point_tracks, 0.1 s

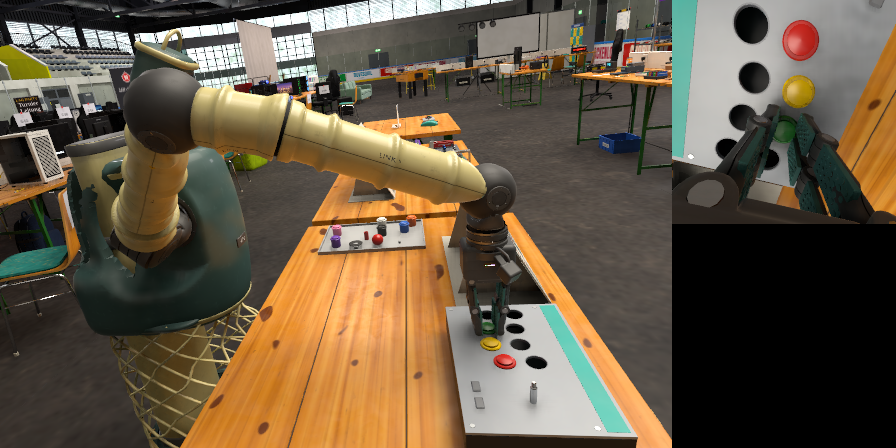R 263 164 727, 13 93 34, -98 7 19, 21. Base. Camera 515, -13 -93 -34
0: (485.7, 255.1, 0.686)
1: (498.7, 317.3, 0.723)
2: (473.8, 317.9, 0.731)
base: (0.000, 0.000, 0.000)

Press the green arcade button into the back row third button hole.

0: (486.4, 254.9, 0.685)
1: (503.6, 317.0, 0.721)
2: (470.2, 317.8, 0.732)
